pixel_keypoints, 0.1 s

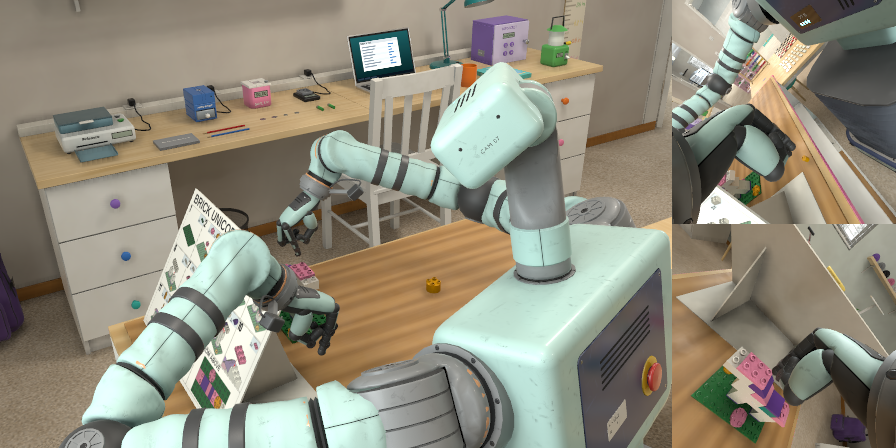R -75 52 1288, 3 89 45, -87 24 -42, 0, tips 18 37 68, 15 39 104, 5 37 62. L -23 178 956, 6 89 46, -84 30 -46, 0, tips 18 -37 67, 15 -40 105, 5 -37 63. Base. Camera 797, -4 -89 -45

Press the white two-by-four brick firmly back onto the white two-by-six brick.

R454452512461534511452538511t500501500i500501501m500500500 L477577500t501500500i500500501m500500500 B500500500
